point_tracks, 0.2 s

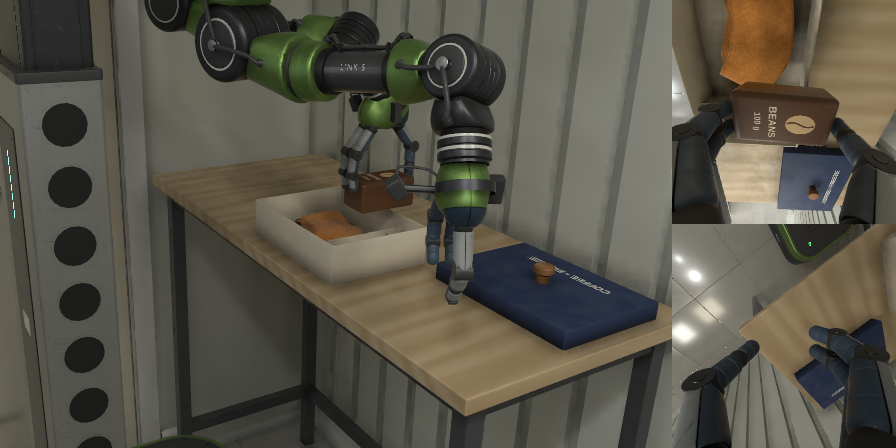R 134 57 922, -5 82 57, -6 -57 82, 55, tips 0 -36 146, 12 35 146, -12 36 146. L 75 -80 1306, -3 94 34, 85 -15 50, 102, tips 0 59 146, 12 -60 147, -12 -60 147. Base. Camera 497, 3 -94 -34
0: (461.3, 185.5, 0.854)
1: (452.8, 290.8, 0.892)
2: (441.5, 252.0, 0.953)
3: (0.000, -0.036, 0.146)
4: (0.012, 0.035, 0.146)
5: (-0.012, 0.036, 0.146)
10: (383.0, 105.5, 1.265)
11: (408.5, 171.4, 1.336)
12: (349.1, 180.4, 1.275)
13: (0.000, 0.059, 0.146)
14: (0.012, -0.060, 0.147)
15: (-0.012, -0.060, 0.147)
base: (0.000, 0.000, 0.000)

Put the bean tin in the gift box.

0: (461.7, 185.8, 0.850)
1: (453.0, 291.5, 0.888)
2: (441.6, 252.6, 0.949)
4: (0.012, 0.036, 0.146)
10: (378.0, 109.4, 1.232)
11: (400.6, 177.4, 1.299)
12: (347.2, 185.8, 1.245)
13: (0.000, 0.038, 0.147)
14: (0.012, -0.043, 0.148)
15: (-0.012, -0.041, 0.148)
